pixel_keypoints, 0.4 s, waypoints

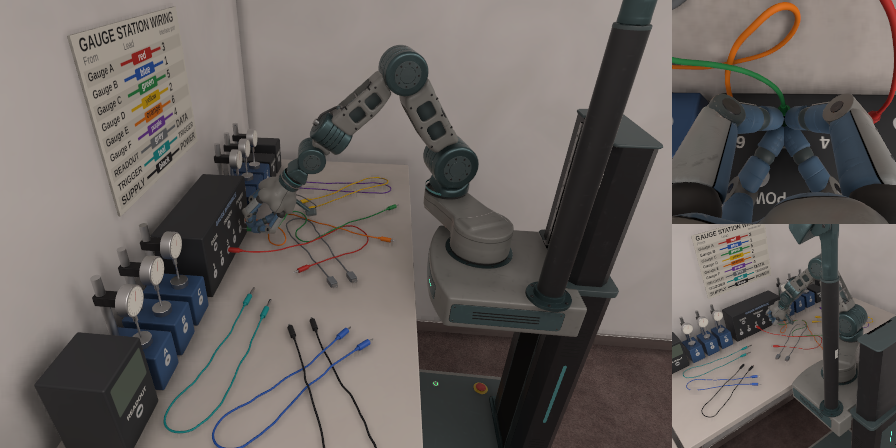R -222 0 1237, -63 64 45, -61 -4 -79, 4, tips 0 -14 154, 14 0 154, 0 9 151, -9 0 152. Base. Camera 1566, 0 -85 -52

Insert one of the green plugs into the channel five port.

R442454501419499498415498504t500505498i489500495m500495498r505500498 B500500500
